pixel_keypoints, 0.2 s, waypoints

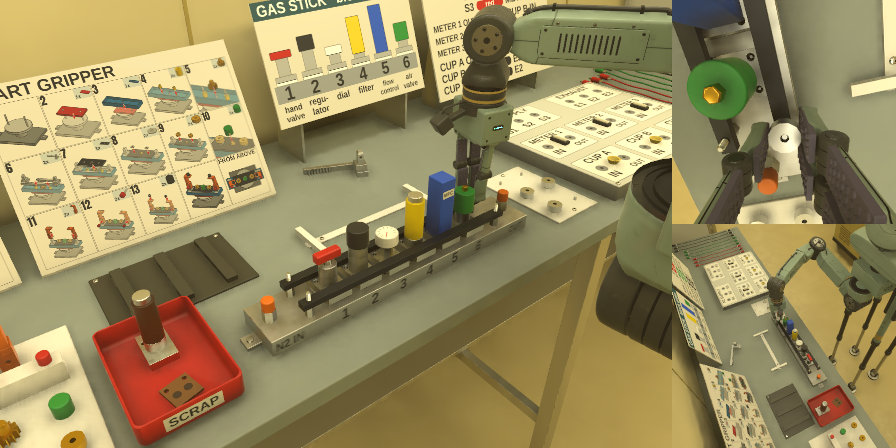R 227 -62 903, 4 84 55, -38 -49 78, 23. Base. Camera 526, -4 -84 -55

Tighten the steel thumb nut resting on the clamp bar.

R643340499651450501619436498 B500500500
